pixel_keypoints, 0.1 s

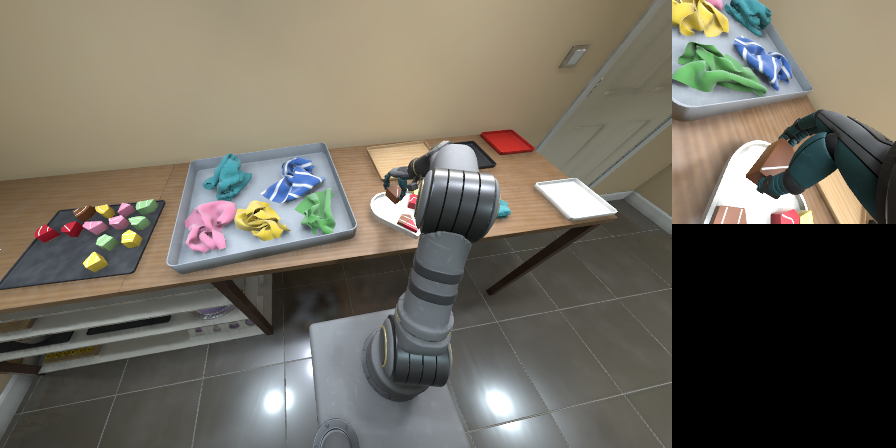R 193 -109 749, 0 62 78, -59 -63 50, 50, tips 12 6 105, 17 69 106, 3 69 105. Base. Head -10 52. Camera 677, 0 -62 -79

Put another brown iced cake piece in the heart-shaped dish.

R580400519576452521566437514t500506500i500496500m500498500 B500500500
